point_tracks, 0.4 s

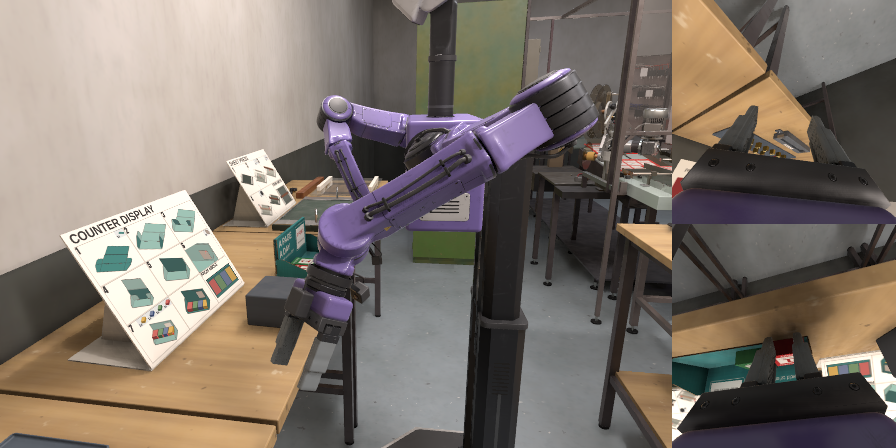R -29 133 1272, -59 72 37, -25 27 -93, 26. L -61 212 665, -35 94 -2, 57 20 -79, 70. Base. Camera 1374, -3 -96 -27
0: (350.2, 240.2, 1.228)
1: (326.9, 267.3, 1.294)
2: (322.3, 273.4, 1.251)
10: (322.6, 290.5, 0.667)
11: (310.0, 381.9, 0.629)
12: (279.0, 354.0, 0.701)
base: (0.000, 0.000, 0.000)

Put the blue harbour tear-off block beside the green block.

0: (345.6, 240.1, 1.231)
1: (322.5, 267.1, 1.297)
2: (317.8, 273.2, 1.254)
10: (322.6, 290.3, 0.667)
11: (310.0, 381.8, 0.629)
12: (279.0, 353.8, 0.701)
